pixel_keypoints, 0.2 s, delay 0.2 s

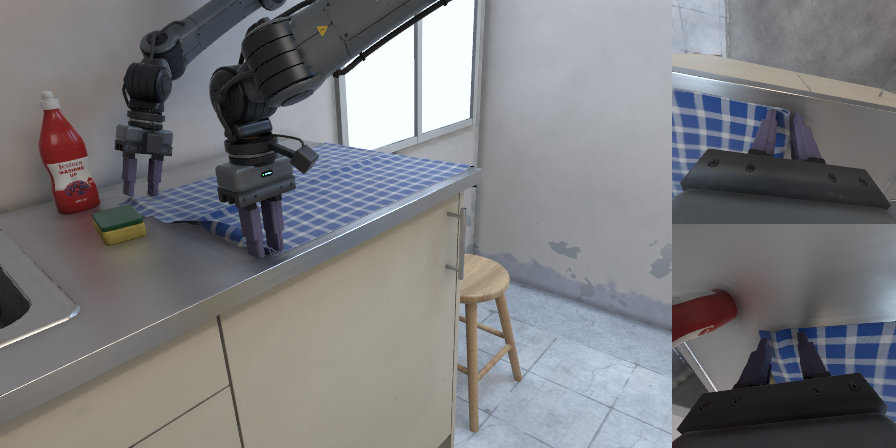R -391 -69 948, -15 97 18, 70 -3 72, 38. L -101 28 673, 7 92 37, -70 31 -64, 23. Base. Camera 1203, -7 -92 -38

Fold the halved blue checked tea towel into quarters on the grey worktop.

R307344492287433490318436494 L394418453394553458420535459
